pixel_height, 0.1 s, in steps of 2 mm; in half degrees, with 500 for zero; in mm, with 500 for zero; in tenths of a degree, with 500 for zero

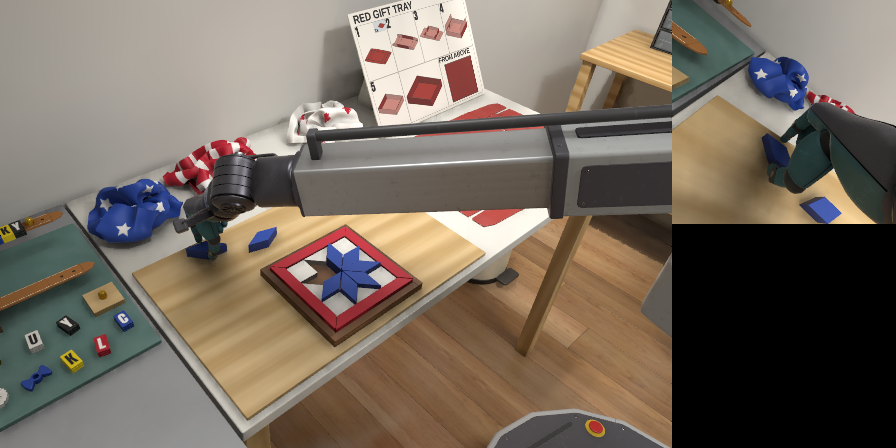R -207 659 722, -2 100 2, -60 -2 80, 19, tips 15 21 122, 16 74 123, 6 36 87, -8 31 78, -18 32 70. Base. Camera 1492, 3 64 77, 100 -4 0

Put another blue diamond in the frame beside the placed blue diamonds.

R204244416500500500499t500500500i499498500m500500500r500500499l500500500 B500500500
